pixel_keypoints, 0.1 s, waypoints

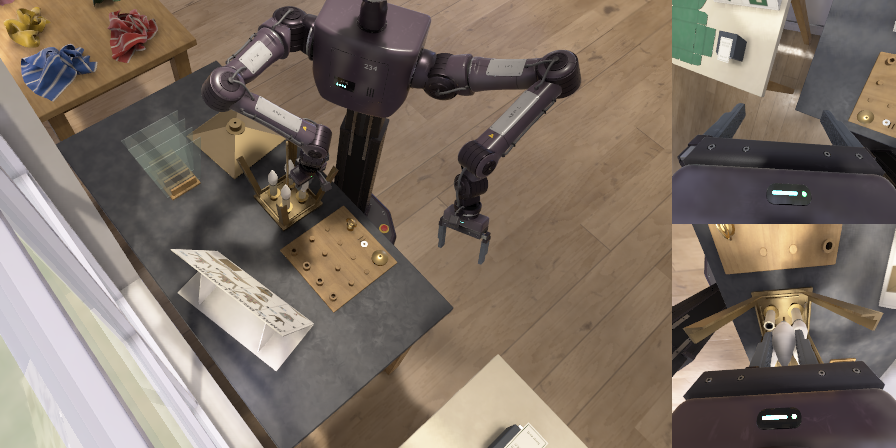R -104 -132 1774, -19 34 92, -76 55 -36, 31. L 340 73 1499, 1 83 56, -78 -34 52, 110. Base. Camera 1725, 7 -47 -88

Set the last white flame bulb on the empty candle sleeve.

R473397527468420521465427527 L629484500602526500645552500 B500499500
